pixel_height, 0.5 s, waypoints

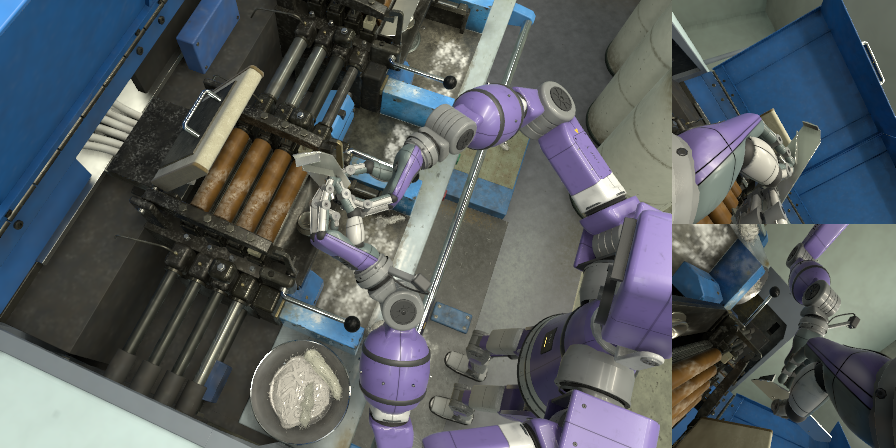R 0 761 375, -99 -16 -6, 4 12 -99, 24, tips 15 27 124, 21 67 125, 4 67 125, -13 67 122. L -11 707 351, -7 -31 95, 94 30 17, 0, tips 17 -44 122, 23 -53 126, 5 -46 124, -10 -43 55. Base. Camera 1067, -1 93 38, 100 1 0

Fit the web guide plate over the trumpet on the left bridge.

R336186307500500500499t500502500i500499500m500498500r500497500 L333184360500500500500t499488495i497513495m500502499r500500500
